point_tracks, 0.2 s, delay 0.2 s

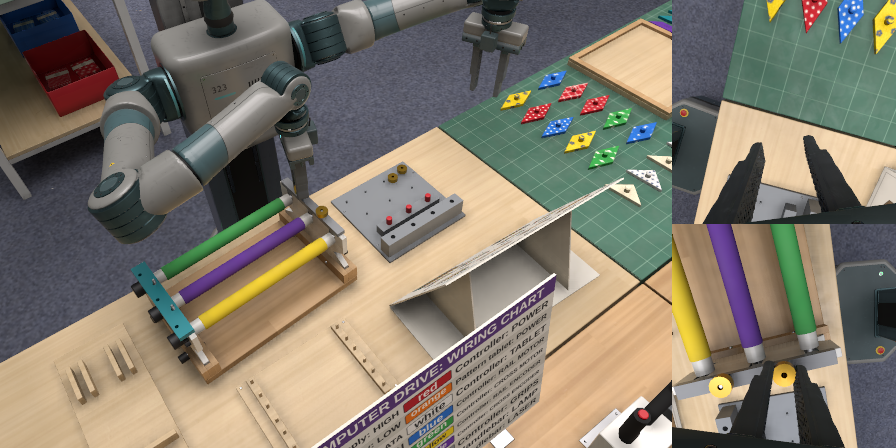R -74 -77 1212, 5 65 76, -28 -72 63, 23. L 351 -322 1354, 5 65 76, 86 36 -37, 45. Base. Camera 1902, -6 -65 -76
0: (293.5, 143.8, 1.121)
1: (302.3, 193.7, 1.199)
2: (297.3, 179.7, 1.226)
10: (492.2, 40.9, 1.263)
11: (497.8, 90.0, 1.343)
12: (471.3, 82.4, 1.366)
base: (0.000, 0.000, 0.000)

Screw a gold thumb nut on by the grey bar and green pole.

0: (294.1, 146.1, 1.125)
1: (301.4, 191.9, 1.210)
2: (299.1, 185.3, 1.223)
10: (492.1, 41.0, 1.263)
11: (497.8, 90.0, 1.342)
12: (471.3, 82.4, 1.366)
